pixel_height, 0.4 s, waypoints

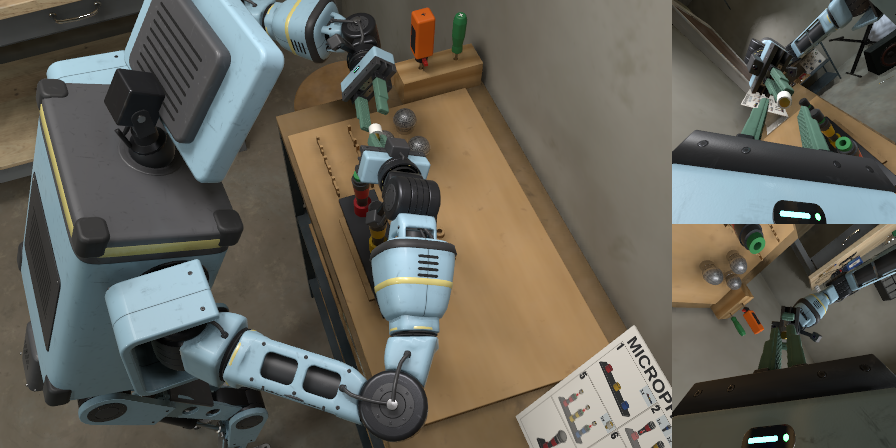R 10 1012 853, -22 38 90, -94 -34 -9, 9. L 4 1014 916, 9 0 -100, -60 80 -5, 41. Base. Camera 1291, -5 83 56, 100 6 0

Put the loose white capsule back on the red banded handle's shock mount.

R377141279500500500491 L374127277 B500500500
